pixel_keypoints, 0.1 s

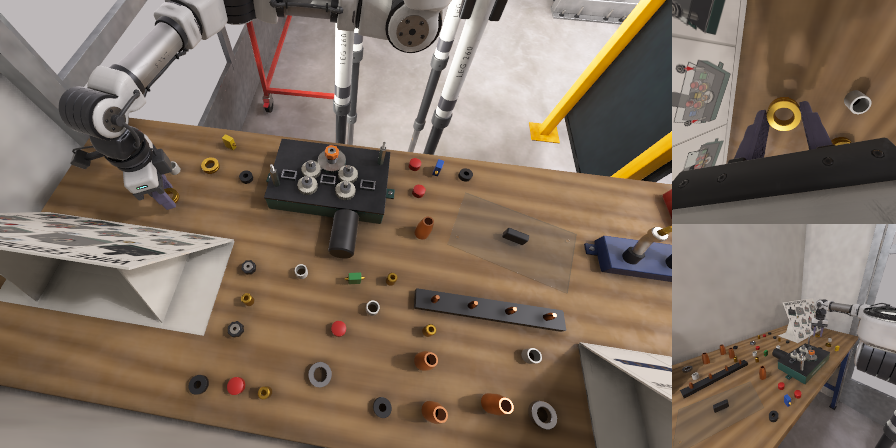R -358 -62 668, 0 46 89, -36 -83 43, 38. Base. Camera 609, 0 -44 -90

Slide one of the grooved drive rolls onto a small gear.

R296376435333451448329423443 B500500500
